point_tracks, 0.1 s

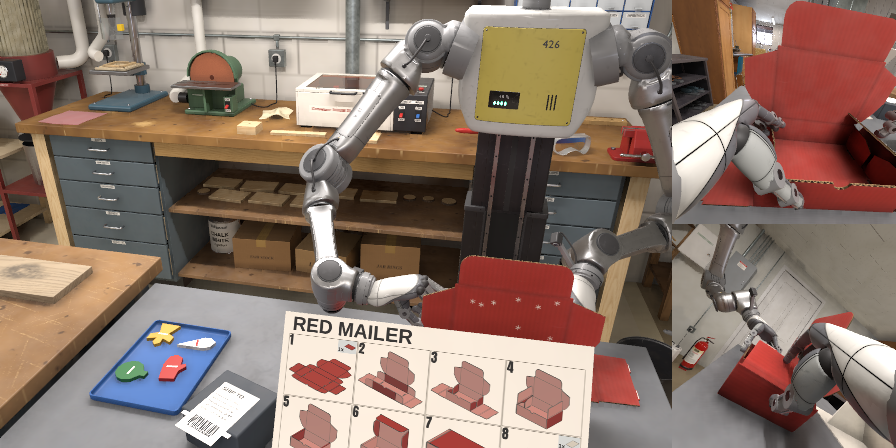R 206 190 1104, 69 71 12, 66 -56 -49, 35, tips 13 16 134, 16 88 135, 7 47 80, -11 44 71. L 394 218 1084, -69 70 18, -4 -29 96, 104, tips 9 9 133, 25 -111 135, 10 -113 135, -11 -113 131. Base. Camera 1568, -1 -90 -43
0: (398.0, 276.3, 1.090)
1: (428.5, 325.2, 1.117)
2: (449.6, 311.8, 1.090)
3: (0.013, 0.016, 0.134)
4: (0.016, 0.088, 0.135)
5: (0.007, 0.047, 0.080)
6: (-0.011, 0.044, 0.071)
10: (584.4, 293.1, 1.063)
11: (525.1, 320.2, 1.144)
12: (549.9, 350.6, 1.025)
13: (0.009, 0.009, 0.133)
14: (0.025, -0.111, 0.135)
15: (0.010, -0.113, 0.135)
16: (-0.011, -0.113, 0.131)
base: (0.000, 0.000, 0.000)

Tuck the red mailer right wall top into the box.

0: (407.6, 273.3, 1.081)
1: (431.8, 324.5, 1.115)
2: (454.7, 313.6, 1.089)
4: (0.016, 0.086, 0.135)
10: (583.5, 296.5, 1.064)
11: (524.8, 322.9, 1.141)
12: (545.9, 351.7, 1.036)
13: (0.010, 0.006, 0.133)
14: (0.025, -0.112, 0.135)
15: (-0.006, -0.094, 0.135)
16: (-0.002, -0.115, 0.130)
